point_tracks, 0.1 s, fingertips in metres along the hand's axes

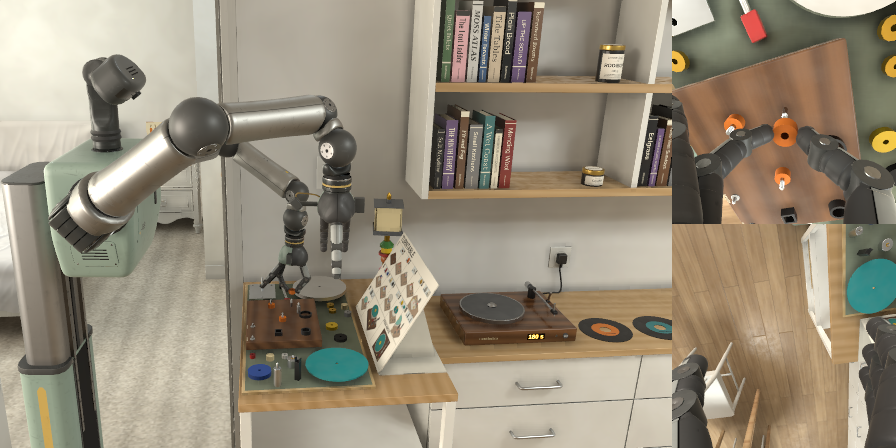R -2 70 1371, -2 95 32, -3 -32 95, 126, tips 0 -75 145, 23 74 147, 0 74 147, -23 74 147. L -139 202 2062, -7 94 33, 97 14 -21, 17, tips 0 19 145, 23 -87 141, 0 -16 146, -23 -91 139. Base. Camera 954, 2 -95 -32
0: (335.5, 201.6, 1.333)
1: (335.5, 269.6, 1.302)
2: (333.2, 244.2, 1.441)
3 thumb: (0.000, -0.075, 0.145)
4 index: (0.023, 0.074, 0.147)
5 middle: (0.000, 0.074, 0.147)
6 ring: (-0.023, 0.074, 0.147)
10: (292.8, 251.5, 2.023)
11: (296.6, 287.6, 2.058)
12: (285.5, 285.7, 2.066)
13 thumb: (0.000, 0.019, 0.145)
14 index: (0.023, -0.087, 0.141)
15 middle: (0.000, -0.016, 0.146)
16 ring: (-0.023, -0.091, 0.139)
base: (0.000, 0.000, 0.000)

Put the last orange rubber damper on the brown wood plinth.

0: (335.6, 201.6, 1.333)
1: (335.6, 269.6, 1.302)
2: (333.3, 244.3, 1.440)
10: (292.5, 253.3, 2.024)
11: (294.0, 289.0, 2.061)
12: (287.4, 287.8, 2.066)
13 thumb: (0.000, 0.014, 0.143)
14 index: (0.023, -0.091, 0.138)
15 middle: (0.000, -0.007, 0.143)
16 ring: (-0.023, -0.090, 0.139)
